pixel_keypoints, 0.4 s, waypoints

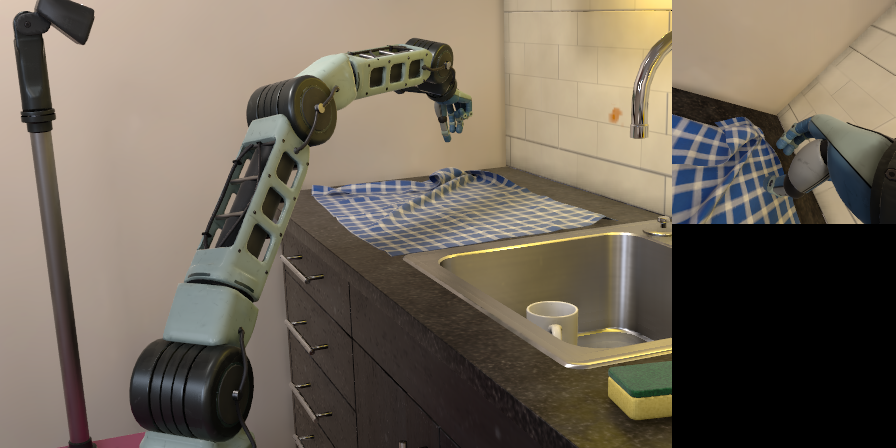R 243 -193 1965, 17 90 41, 44 -44 78, 37, tips 12 15 105, 20 64 105, 6 64 105, -8 33 55, -18 32 50. Camera 1328, -6 -97 -23

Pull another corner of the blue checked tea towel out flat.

R575314546577397551587377550t500500500r500500499l500500500
